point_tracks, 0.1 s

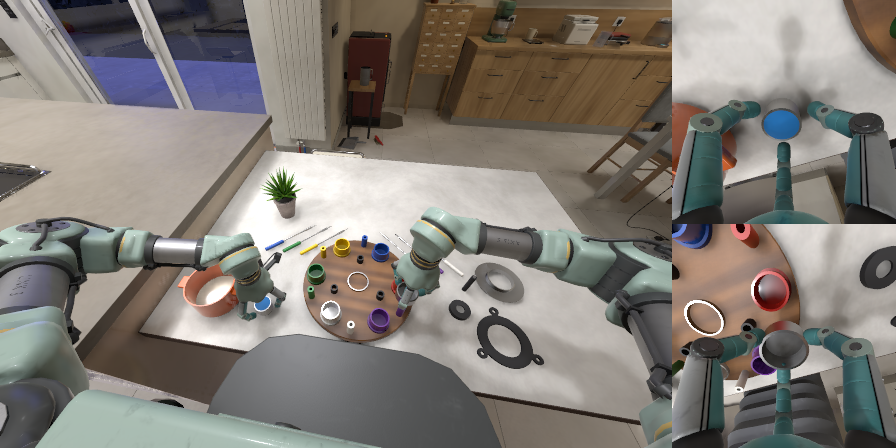R 184 175 601, 0 68 74, 50 64 -59, 48, tips 0 -32 146, 28 17 146, -28 16 146. L -205 223 659, 0 68 73, 100 4 -3, 62, tips 0 39 146, 33 -19 146, -34 -20 147. Base. Camera 667, 0 -68 -73
0: (419.1, 265.6, 0.513)
1: (397.8, 280.5, 0.621)
2: (415.8, 302.0, 0.581)
3: (0.000, -0.032, 0.146)
4: (0.028, 0.017, 0.146)
5: (-0.028, 0.016, 0.146)
10: (251.2, 280.5, 0.571)
11: (276.7, 302.6, 0.657)
12: (248.1, 301.2, 0.660)
13: (0.000, 0.039, 0.146)
14: (0.033, -0.019, 0.146)
15: (-0.034, -0.020, 0.147)
base: (0.000, 0.000, 0.000)

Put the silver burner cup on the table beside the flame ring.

0: (447.3, 282.6, 0.497)
1: (422.7, 297.4, 0.601)
2: (438.6, 315.7, 0.569)
3: (0.000, -0.019, 0.141)
4: (0.010, 0.005, 0.138)
5: (-0.010, 0.005, 0.138)
10: (251.1, 280.6, 0.571)
11: (276.7, 302.6, 0.657)
12: (248.0, 301.2, 0.660)
14: (0.034, -0.020, 0.146)
